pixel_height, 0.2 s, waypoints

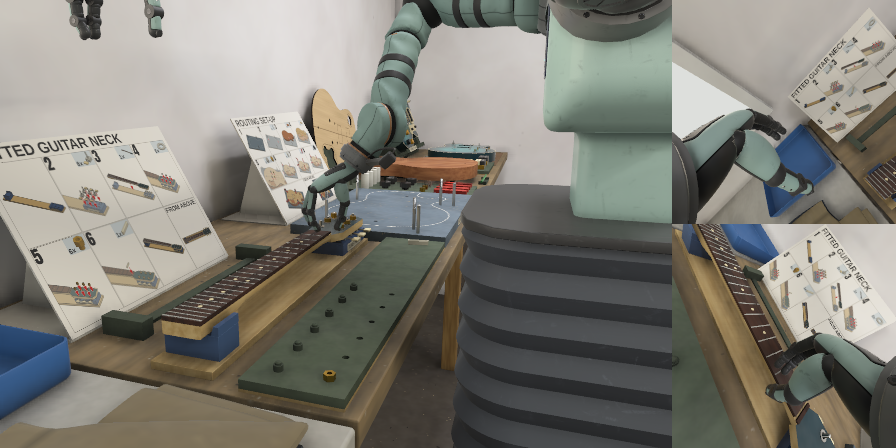R -16 243 987, 0 100 0, -100 0 -7, 23, tips 12 22 104, 20 57 105, 6 57 106. L -227 -60 631, 0 100 0, 94 0 -34, 70, tips 12 2 105, 18 -80 105, 3 -81 105. Base. Camera 329, 0 24 97, 100 0 0

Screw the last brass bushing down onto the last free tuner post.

R326229086500494500501t500500500i500500500m500500500 L121026389t500500500i500500500m500500500 B500500500
